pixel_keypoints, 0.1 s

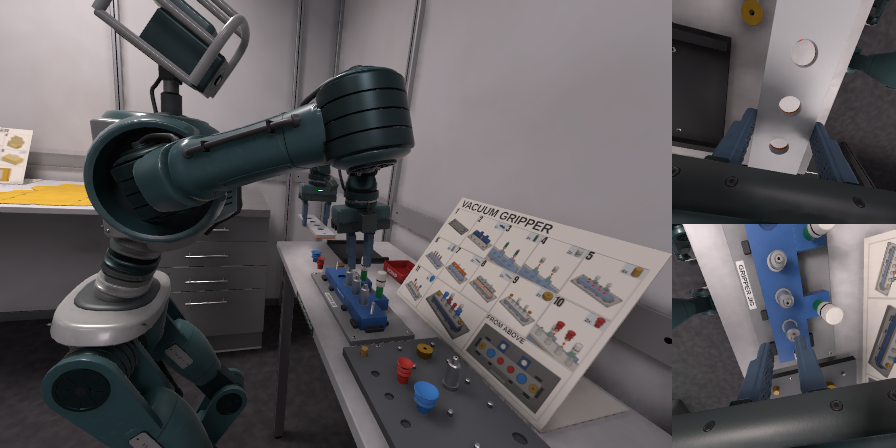R 49 79 666, 0 96 28, 95 -9 32, 24. L -67 -4 1002, -11 97 24, -95 -3 -32, 56. Base. Camera 345, 10 -97 -24

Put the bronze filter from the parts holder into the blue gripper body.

R530481415516573414536569417 L482439499467496501488496498 B500500500
